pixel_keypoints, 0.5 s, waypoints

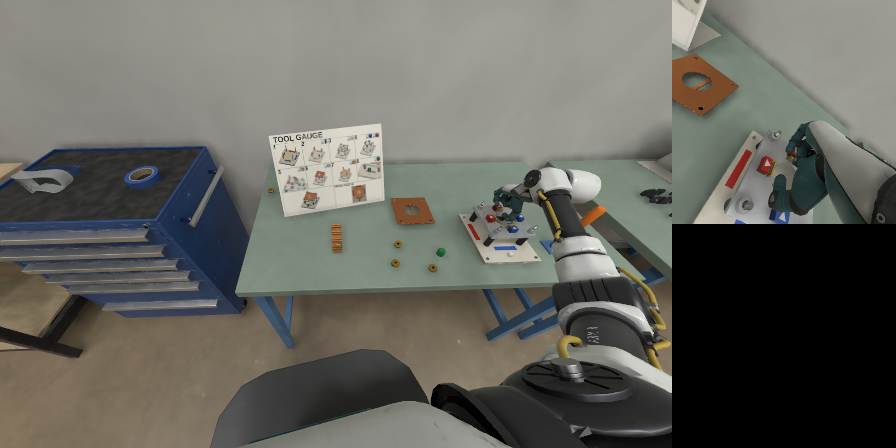R 545 -40 747, 0 65 76, -1 -76 65, 20, tips 17 22 106, 17 72 107, 6 44 74, -10 41 63, -22 40 58. Base. Head -12 48. Camera 1502, 0 -66 -75

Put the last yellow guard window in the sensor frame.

R685434490666484491659471492t500500500i500500500m500500500r500499503l501500501
